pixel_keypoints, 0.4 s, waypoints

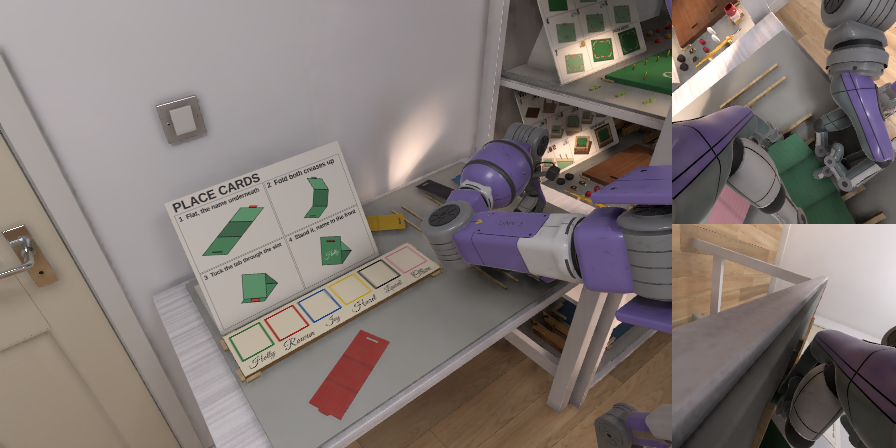R 420 89 1033, -60 -9 80, -71 52 -48, 0, tips 22 44 81, 17 48 125, 6 44 74, -10 40 66. L 414 18 1021, -32 89 32, -78 -5 -62, 96, tips 15 12 123, 21 -106 124, 4 -106 125, -13 -107 122. Base. Camera 1531, -9 -81 -58

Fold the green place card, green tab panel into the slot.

R730570500680554500676561500t500500500i499504501m500500501r500500500 L701439499663509499690512499t500499501i500501500m500500500r500500500 B500500500
